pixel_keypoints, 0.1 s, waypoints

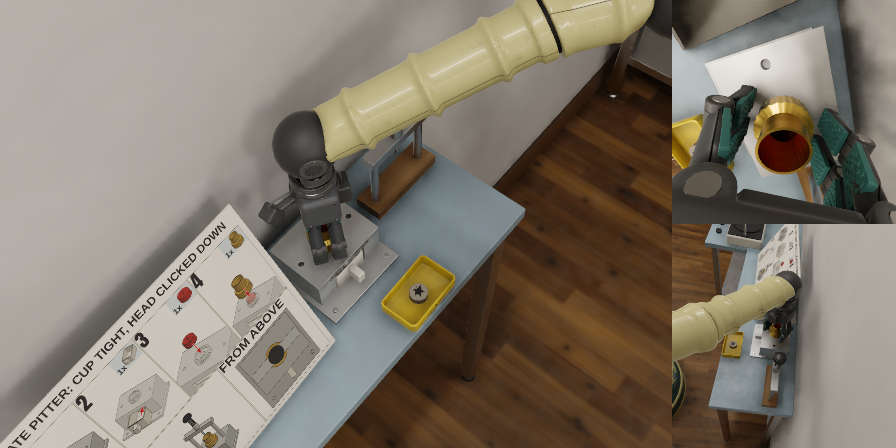R -19 13 1186, 9 50 86, -25 -83 50, 64. Camera 1118, -9 -50 -86

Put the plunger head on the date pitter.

R474421460491523463476453465
